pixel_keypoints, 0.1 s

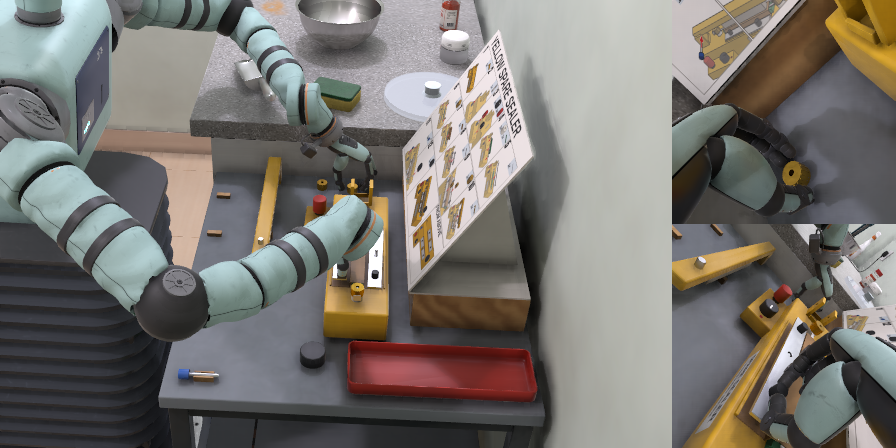R 11 71 1392, -3 74 67, 8 -66 74, 2, tips 14 28 90, 15 47 92, 6 37 53. L 33 -76 1690, -4 80 60, -99 5 -12, 29, tips 12 -19 105, 18 -60 105, 4 -60 106. Base. Camera 1769, 4 -80 -60

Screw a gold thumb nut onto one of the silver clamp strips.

R508484502505572503506562501t501507497i501493496m500500500 L519362500501442500529440500t500499500i500500500m500500500 B500500500
